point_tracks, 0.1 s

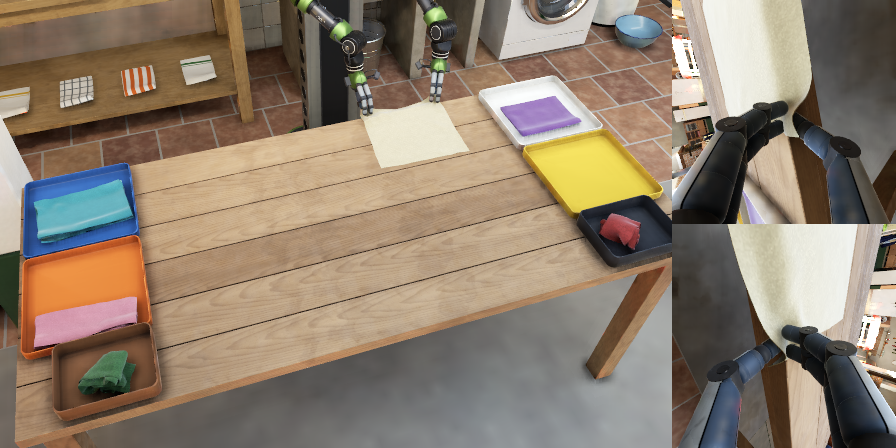R 108 -401 2220, 28 96 -4, 21 -10 -97, 0, tips 0 -9 146, 12 6 147, -12 7 147. L 358 -456 2271, -13 99 -7, 11 8 99, 0, tips 0 9 146, 12 -4 148, -12 -5 148. Base. Camera 1393, 0 -67 -74
0: (355.9, 77.6, 2.225)
1: (364.8, 110.6, 2.230)
2: (366.3, 109.0, 2.210)
3: (0.000, -0.009, 0.146)
4: (0.012, 0.006, 0.147)
5: (-0.012, 0.007, 0.147)
10: (437.7, 65.0, 2.278)
11: (433.6, 97.9, 2.280)
12: (433.9, 96.4, 2.261)
13: (0.000, 0.009, 0.146)
14: (0.012, -0.004, 0.148)
15: (-0.012, -0.005, 0.148)
base: (0.000, 0.000, 0.000)

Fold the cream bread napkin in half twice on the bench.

0: (355.9, 76.3, 2.221)
1: (364.7, 109.3, 2.226)
2: (366.2, 107.7, 2.206)
3: (0.000, 0.000, 0.142)
4: (0.012, -0.001, 0.144)
5: (-0.012, -0.001, 0.144)
10: (438.0, 63.7, 2.275)
11: (433.9, 96.7, 2.277)
12: (434.2, 95.1, 2.257)
13: (0.000, -0.002, 0.141)
14: (0.012, 0.005, 0.143)
15: (-0.012, 0.005, 0.144)
